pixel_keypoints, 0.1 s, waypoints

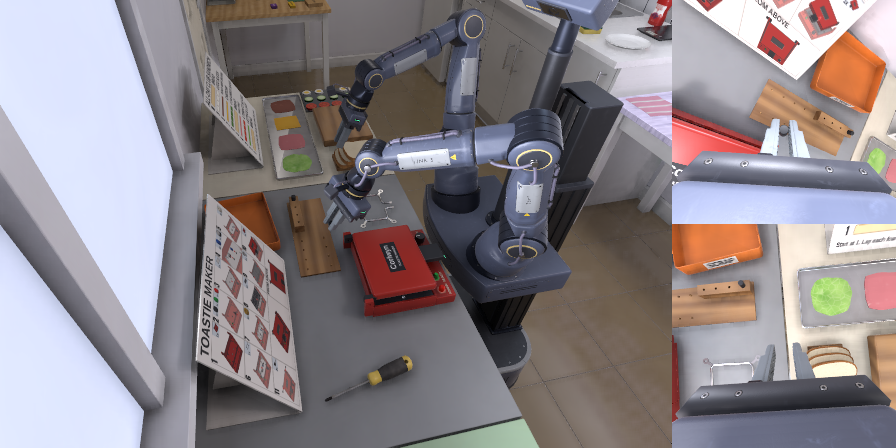R 11 -259 1311, -38 73 57, -21 -66 72, 24. L -12 -4 1052, -42 62 67, -54 -76 37, 12. Base. Camera 1691, -1 -73 -69

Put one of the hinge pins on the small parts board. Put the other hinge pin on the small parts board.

R525311502513368504510357504 L509431544485474531488483534 B500500500
